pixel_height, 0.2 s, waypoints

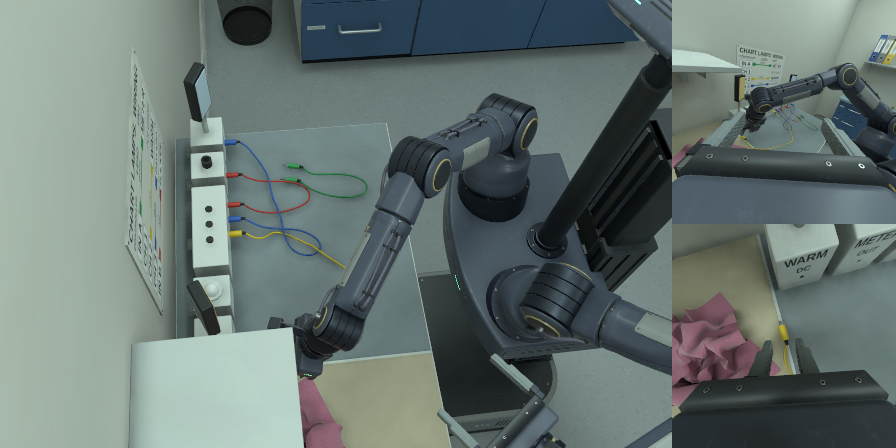R -44 1285 413, -42 91 3, 6 0 100, 32. L 251 1014 283, -68 7 73, 72 -12 68, 110. Base. Camera 1348, 4 87 49, 100 -4 0

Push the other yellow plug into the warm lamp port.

R283360051499490499500 L471388334500500500500 B500500500
